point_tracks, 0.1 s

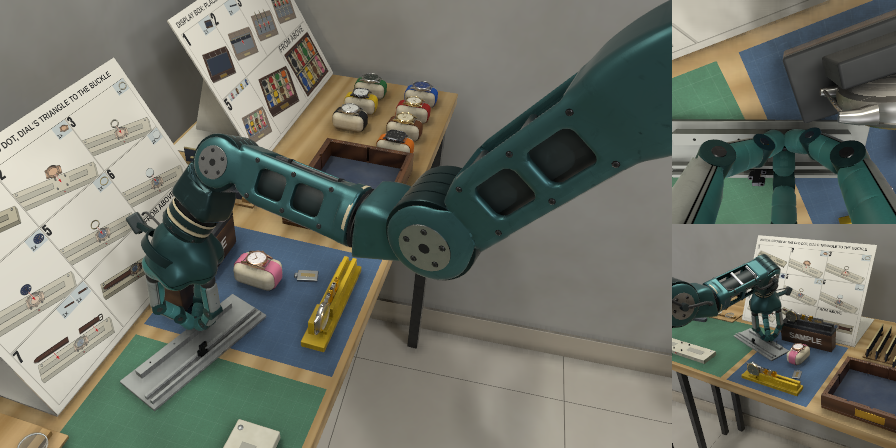R -190 127 855, 0 78 62, 93 -23 29, 0, tips 0 -8 152, 7 4 153, -6 3 152. Base. Camera 665, 0 -78 -63
0: (181.6, 249.8, 0.781)
1: (187.2, 318.8, 0.853)
2: (201.9, 314.8, 0.858)
3: (0.000, -0.008, 0.152)
4: (0.007, 0.004, 0.153)
5: (-0.006, 0.003, 0.152)
base: (0.000, 0.000, 0.000)

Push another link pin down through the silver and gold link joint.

0: (181.6, 250.1, 0.781)
1: (187.2, 319.1, 0.853)
2: (201.9, 315.1, 0.859)
3: (0.000, -0.006, 0.151)
4: (0.004, 0.002, 0.151)
5: (-0.002, 0.001, 0.150)
